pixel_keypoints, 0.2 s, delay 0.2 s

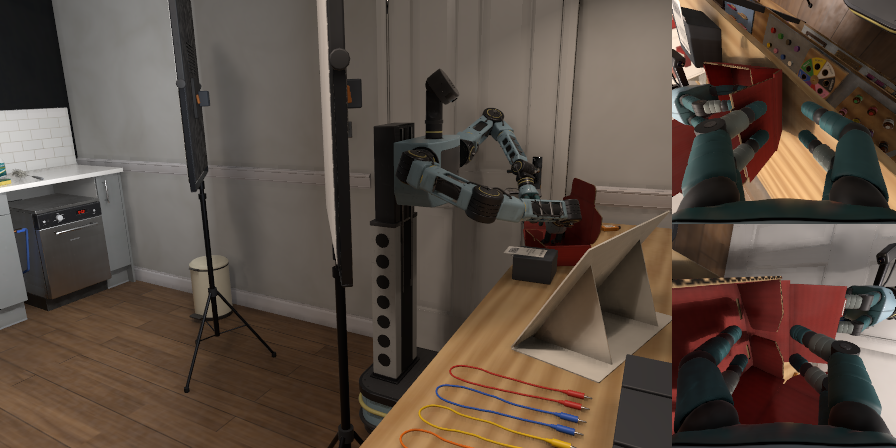R 747 12 1809, 9 23 97, 0 -97 23, 50, tips 18 -52 131, 19 14 131, -19 14 131, -19 -52 132. L 733 -21 1910, -1 89 -47, 7 47 88, 35, tips 18 26 131, 19 -26 131, -19 -25 131, -19 25 131. Base. Camera 1392, -4 -97 -25

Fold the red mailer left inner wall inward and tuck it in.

R722487482713523476709490484t500501500i500500500m500500500r500500500 L689449500692496503696484498i500500500m500500500r500500500 B500500500
